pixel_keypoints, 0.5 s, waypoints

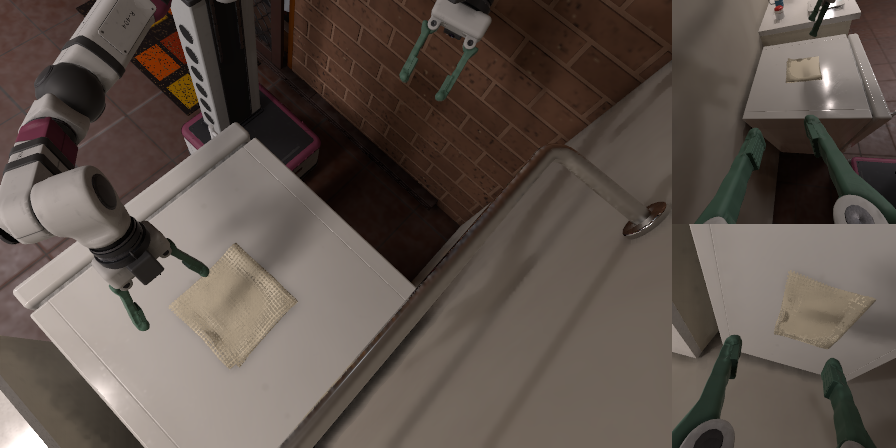R -250 105 625, 19 63 75, 66 -65 38, 97. L 145 -231 670, -46 84 30, -87 -49 5, 50. Camera 1669, 13 -33 -93

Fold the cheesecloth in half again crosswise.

R268490499283611494349526496 L628178500569272500606302500
